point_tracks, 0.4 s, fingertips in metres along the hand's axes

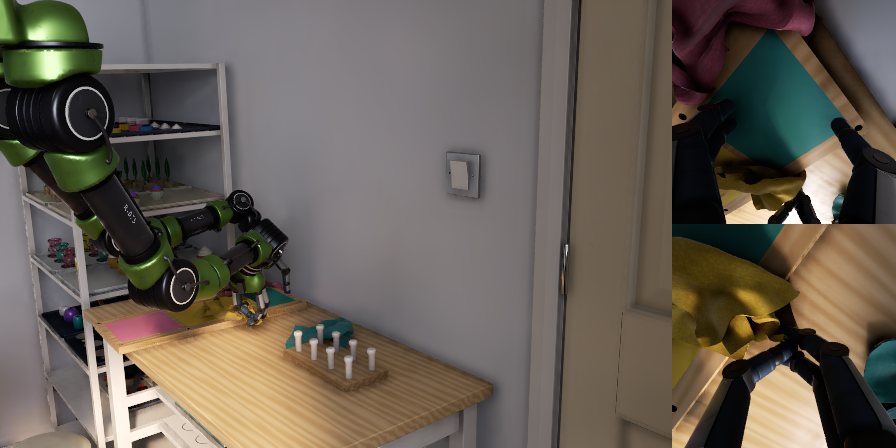R -206 237 1656, 10 90 43, 98 -1 -20, 0, tips 0 6 140, 12 8 149, -12 -7 142. L -195 174 1833, 2 98 21, 97 3 -24, 106, tips 0 62 146, 12 -61 147, -12 -61 147. Base. Camera 1383, -3 -98 -21
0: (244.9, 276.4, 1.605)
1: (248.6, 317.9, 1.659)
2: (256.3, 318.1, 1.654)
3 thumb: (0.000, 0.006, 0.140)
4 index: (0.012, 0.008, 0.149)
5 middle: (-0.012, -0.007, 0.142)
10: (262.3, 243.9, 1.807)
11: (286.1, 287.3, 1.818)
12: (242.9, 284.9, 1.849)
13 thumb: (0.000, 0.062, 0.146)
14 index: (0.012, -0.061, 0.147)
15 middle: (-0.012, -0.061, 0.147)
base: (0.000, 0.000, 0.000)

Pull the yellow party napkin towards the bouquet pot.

0: (244.8, 276.5, 1.605)
1: (248.6, 318.0, 1.659)
2: (256.2, 318.2, 1.655)
3 thumb: (0.000, 0.026, 0.124)
4 index: (0.012, -0.025, 0.129)
5 middle: (-0.012, -0.022, 0.131)
10: (247.3, 227.4, 1.833)
11: (268.2, 269.5, 1.852)
12: (231.0, 269.0, 1.866)
13 thumb: (0.000, 0.047, 0.147)
14 index: (0.012, -0.050, 0.148)
15 middle: (-0.012, -0.050, 0.148)
